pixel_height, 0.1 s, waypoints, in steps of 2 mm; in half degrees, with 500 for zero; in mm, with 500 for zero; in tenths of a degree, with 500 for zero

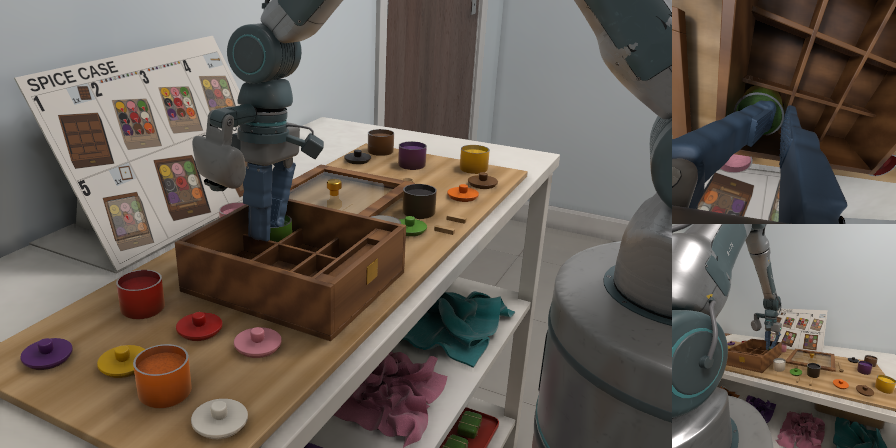R -107 412 907, -6 100 -7, -51 -9 -86, 12. Base. Camera 1270, 0 41 91, 100 0 0

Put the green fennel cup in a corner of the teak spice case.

R260223434500500500501 B500499500
